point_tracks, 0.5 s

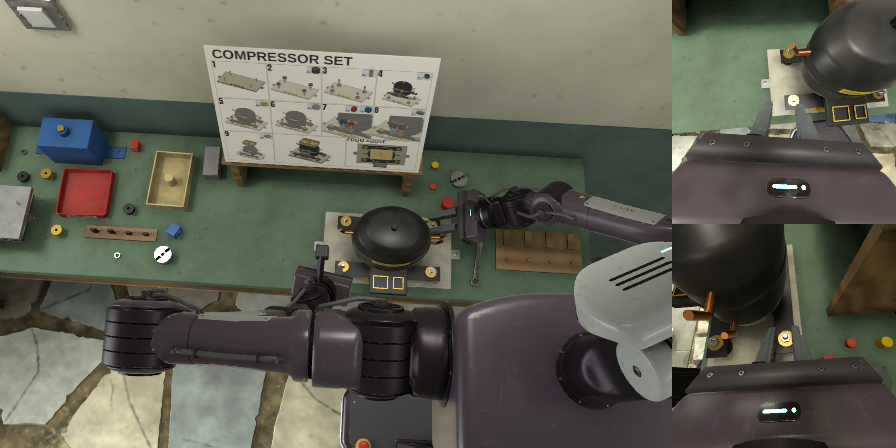R 225 0 1353, -75 17 65, 6 -95 31, 21. L -14 96 1244, 13 -26 96, 97 21 -8, 32. Base. Camera 1339, 0 -32 -95
0: (480.7, 214.0, 1.275)
1: (433.3, 231.6, 1.346)
2: (433.4, 214.7, 1.359)
10: (319.2, 289.6, 1.130)
11: (340.2, 271.2, 1.242)
12: (316.1, 265.7, 1.246)
base: (0.000, 0.000, 0.000)

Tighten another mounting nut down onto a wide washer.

0: (477.1, 199.5, 1.287)
1: (436.2, 231.2, 1.348)
2: (429.8, 215.2, 1.360)
10: (319.1, 289.7, 1.130)
11: (340.1, 271.3, 1.242)
12: (316.0, 265.9, 1.246)
